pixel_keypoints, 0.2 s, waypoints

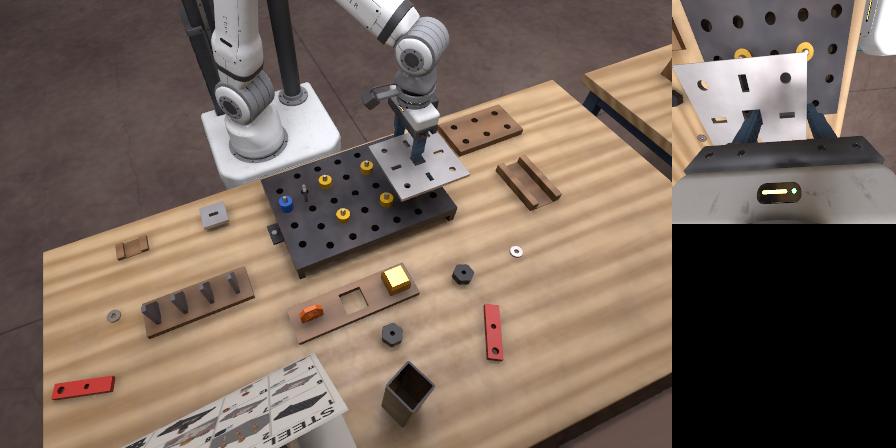R 148 -164 835, 5 54 84, -38 -77 51, 63. Base. Camera 1522, -5 -55 -83

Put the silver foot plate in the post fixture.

R530307484536396487522362483 B500500500
